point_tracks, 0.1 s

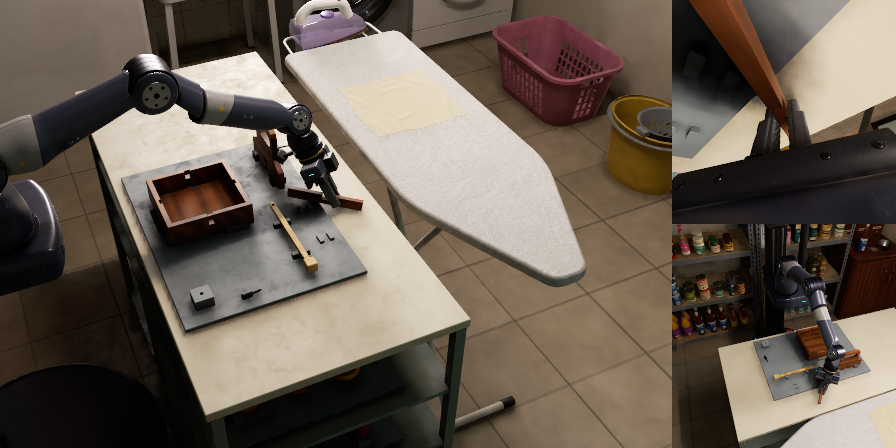R -2 -56 1904, 42 79 45, 18 -56 81, 12. Base. Camera 1198, -2 -77 -64
0: (311.9, 156.6, 1.850)
1: (333.2, 202.6, 1.891)
2: (335.5, 195.4, 1.917)
base: (0.000, 0.000, 0.000)

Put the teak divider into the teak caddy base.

0: (311.9, 156.1, 1.849)
1: (333.6, 200.8, 1.895)
2: (335.1, 196.2, 1.911)
